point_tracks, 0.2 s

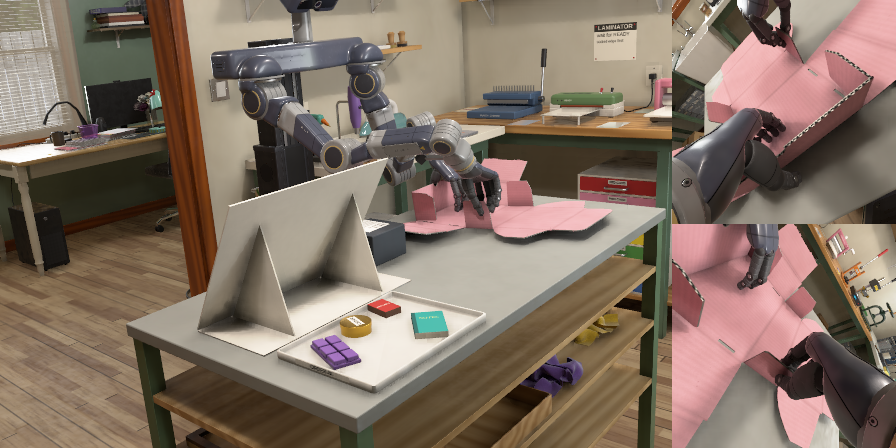R 371 -35 1797, 25 96 13, 63 -26 73, 0, tips 15 41 123, 21 53 125, 4 53 125, -12 48 121, -27 49 109. L 313 -60 2024, 0 94 34, -69 -25 68, 69, tips 15 -8 124, 21 -93 125, 4 -92 125, -13 -87 122, -28 -89 109. Base. Camera 1385, -9 -96 -27
0: (470.5, 163.4, 1.780)
1: (479.0, 210.2, 1.789)
2: (482.8, 208.2, 1.804)
3: (0.015, 0.041, 0.123)
4: (0.021, 0.053, 0.125)
5: (0.004, 0.053, 0.125)
6: (-0.012, 0.048, 0.121)
7: (-0.027, 0.049, 0.109)
10: (446.5, 161.6, 1.983)
11: (432.1, 198.6, 2.054)
12: (456.7, 205.7, 1.994)
13: (0.015, -0.008, 0.124)
14: (0.021, -0.093, 0.125)
15: (0.004, -0.092, 0.125)
16: (-0.013, -0.087, 0.122)
17: (-0.028, -0.089, 0.109)
base: (0.000, 0.000, 0.000)

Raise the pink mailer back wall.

0: (464.9, 161.6, 1.790)
1: (475.9, 207.7, 1.793)
2: (479.8, 205.8, 1.808)
3: (0.019, 0.070, 0.108)
4: (0.019, 0.033, 0.116)
5: (0.005, 0.044, 0.120)
6: (-0.012, 0.047, 0.121)
10: (447.2, 165.1, 1.984)
11: (432.3, 201.3, 2.057)
12: (455.1, 209.2, 2.001)
13: (0.015, -0.011, 0.125)
14: (0.021, -0.089, 0.126)
